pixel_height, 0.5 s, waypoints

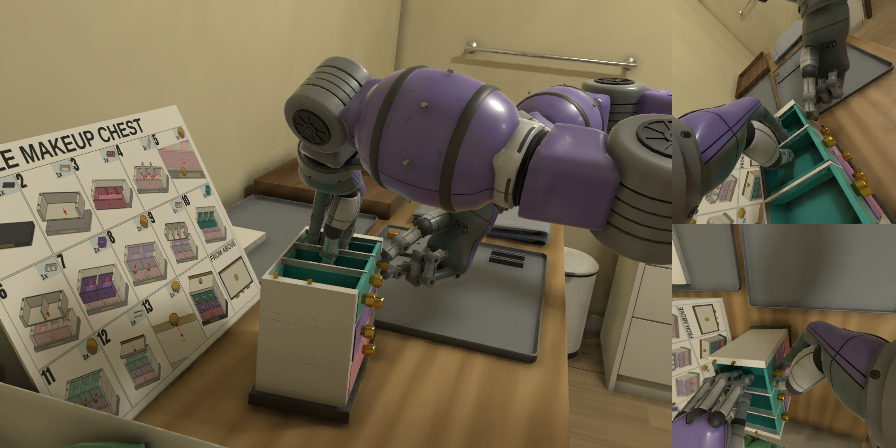R 92 297 749, -82 24 -53, 11 96 27, 4, tips 15 32 125, 16 57 126, 6 44 66, -10 42 59. L 18 289 735, -12 99 3, -22 0 -98, 4, tips 15 -37 124, 22 -55 125, 4 -55 126, -12 -57 121. Base. Camera 426, 3 32 95, 100 -9 0

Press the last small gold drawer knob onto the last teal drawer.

R388263130500500500496t501508498i501493497m500499499r500500499 L329260134500500500496t501485495i499509497m501507497r500501500 B500500500
